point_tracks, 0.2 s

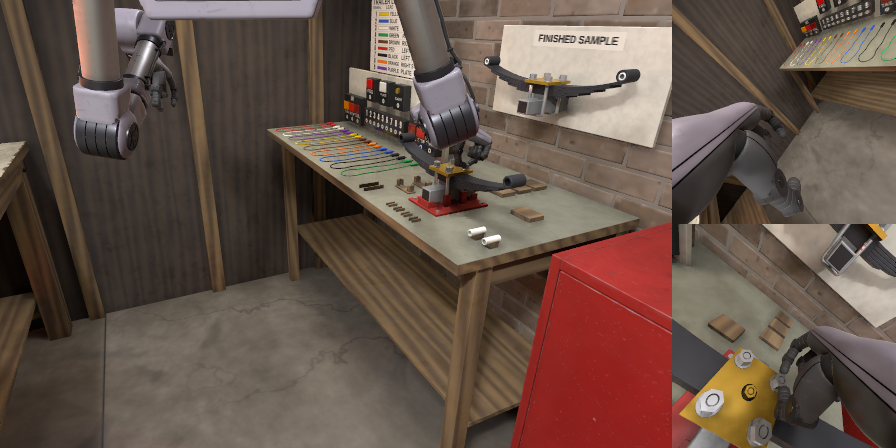R 367 -157 1254, 1 91 42, 91 -18 38, 8, tips 13 29 109, 22 59 110, 5 45 63, -12 43 56, -28 40 51. L -449 -308 1187, 0 91 42, 0 42 -91, 38, tips 15 -10 115, 24 -82 117, 5 -43 74, -11 -40 66, -27 -38 59. Base. Camera 1353, -1 -91 -41
0: (472.1, 123.1, 1.204)
1: (463.0, 167.0, 1.249)
2: (470.9, 165.7, 1.259)
3: (0.013, 0.029, 0.109)
4: (0.022, 0.059, 0.110)
5: (0.005, 0.045, 0.063)
6: (-0.012, 0.043, 0.056)
7: (-0.028, 0.040, 0.051)
10: (156.9, 57.7, 1.137)
11: (160.7, 108.1, 1.161)
12: (168.2, 104.2, 1.214)
13: (0.015, -0.010, 0.115)
14: (0.024, -0.082, 0.117)
15: (0.005, -0.043, 0.074)
16: (-0.011, -0.040, 0.066)
17: (-0.027, -0.038, 0.059)
base: (0.000, 0.000, 0.000)

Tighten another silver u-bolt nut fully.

0: (472.1, 123.2, 1.204)
1: (461.8, 167.3, 1.247)
2: (472.0, 165.6, 1.261)
3: (0.015, 0.025, 0.109)
4: (0.023, 0.066, 0.110)
5: (0.005, 0.043, 0.069)
6: (-0.012, 0.041, 0.060)
7: (-0.027, 0.038, 0.055)
10: (156.9, 57.7, 1.137)
11: (160.7, 108.1, 1.161)
12: (168.2, 104.2, 1.213)
13: (0.016, -0.010, 0.115)
